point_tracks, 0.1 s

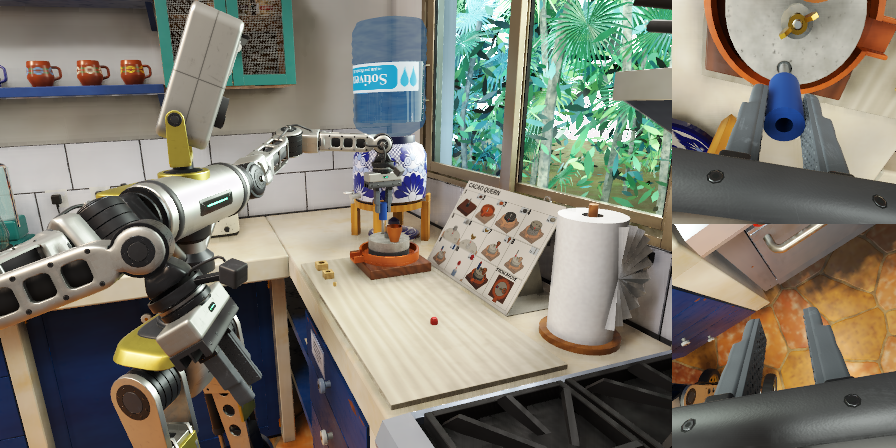R -111 199 556, 53 82 20, -5 26 -96, 31. L 151 -49 1439, 4 96 26, -95 11 -28, 25. Base. Camera 531, -4 -96 -27
0: (188.4, 306.4, 0.532)
1: (250.5, 370.3, 0.580)
2: (240.5, 395.0, 0.532)
10: (381.6, 170.8, 1.407)
11: (375.4, 208.5, 1.433)
12: (388.4, 207.0, 1.446)
base: (0.000, 0.000, 0.000)

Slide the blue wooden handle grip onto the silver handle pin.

10: (381.6, 172.3, 1.409)
11: (376.3, 209.9, 1.435)
12: (387.5, 208.6, 1.446)
